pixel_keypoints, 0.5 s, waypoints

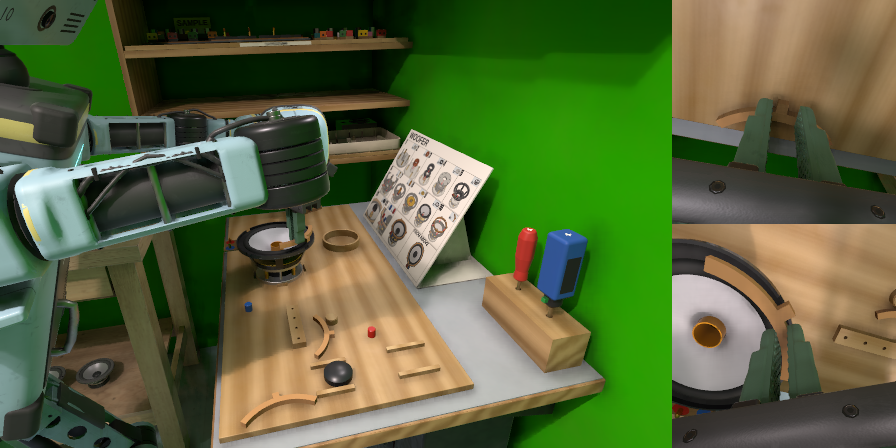R -83 25 836, 2 91 42, 68 30 -67, 8. L -96 -67 1239, 4 91 42, -97 13 -19, 20. Base. Camera 505, -3 -91 -42

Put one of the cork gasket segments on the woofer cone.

R456440505457518501463522507 L466411500 B500500500
